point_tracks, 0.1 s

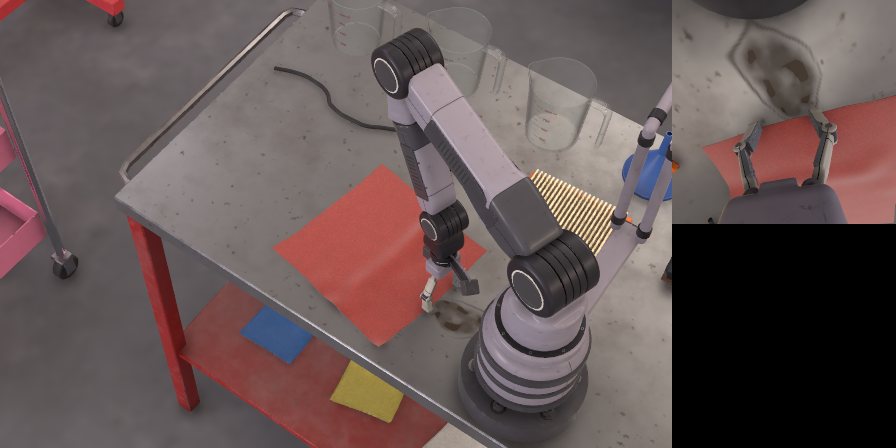R 183 118 1914, 6 62 78, -74 56 -38, 62. Camera 1656, -1 -57 -82
0: (442.5, 249.7, 1.820)
1: (458.6, 278.2, 1.930)
2: (424.7, 306.0, 1.898)

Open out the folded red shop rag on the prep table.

0: (441.7, 246.0, 1.815)
1: (455.3, 275.9, 1.923)
2: (425.5, 300.3, 1.895)
